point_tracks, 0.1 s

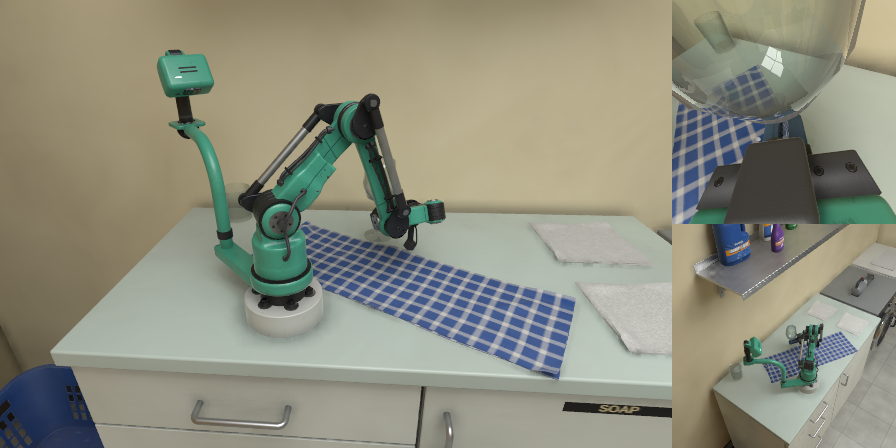R 98 -19 943, -53 3 85, 82 -26 51, 7. Camera 484, -2 -90 -44
0: (412.3, 212.2, 0.841)
1: (372.5, 216.2, 0.936)
2: (381.3, 213.3, 0.950)

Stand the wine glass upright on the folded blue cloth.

0: (425.4, 220.5, 0.804)
1: (389.2, 221.4, 0.909)
2: (396.6, 219.6, 0.917)
